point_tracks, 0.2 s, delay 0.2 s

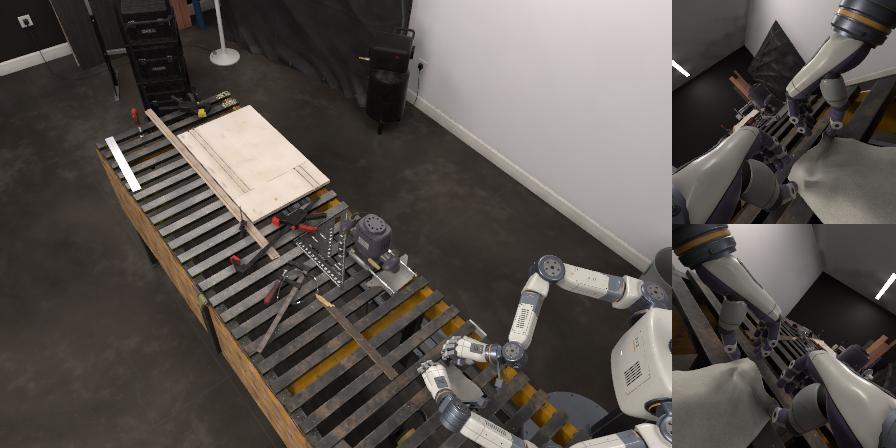R 392 463 1719, -42 46 78, -84 -52 -15, 24, tips 15 27 124, 21 66 125, 4 67 126, -13 67 122, -28 69 109. L 323 509 1678, -11 27 96, 16 95 -25, 24, tips 15 -27 125, 21 -67 126, 4 -66 126, -13 -67 122, -28 -69 109. Base. Camera 2492, 4 -63 -77
0: (471.7, 349.0, 1.625)
1: (454.8, 361.5, 1.722)
2: (444.3, 355.4, 1.716)
3: (0.015, 0.027, 0.124)
4: (0.021, 0.066, 0.125)
5: (0.004, 0.067, 0.126)
6: (-0.013, 0.067, 0.122)
7: (-0.028, 0.069, 0.109)
10: (443.2, 376.3, 1.563)
11: (433.1, 382.2, 1.672)
12: (430.4, 368.7, 1.683)
13: (0.015, -0.027, 0.125)
14: (0.021, -0.067, 0.126)
15: (0.004, -0.066, 0.126)
16: (-0.013, -0.067, 0.122)
17: (-0.028, -0.069, 0.109)
base: (0.000, 0.000, 0.000)

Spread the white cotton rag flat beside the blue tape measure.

0: (477.4, 340.1, 1.583)
1: (460.3, 352.9, 1.682)
2: (449.8, 345.6, 1.678)
3: (0.015, 0.028, 0.124)
5: (0.004, 0.067, 0.125)
10: (445.1, 369.5, 1.517)
11: (434.4, 376.8, 1.625)
12: (430.8, 362.9, 1.637)
13: (0.015, -0.028, 0.125)
16: (-0.012, -0.067, 0.122)
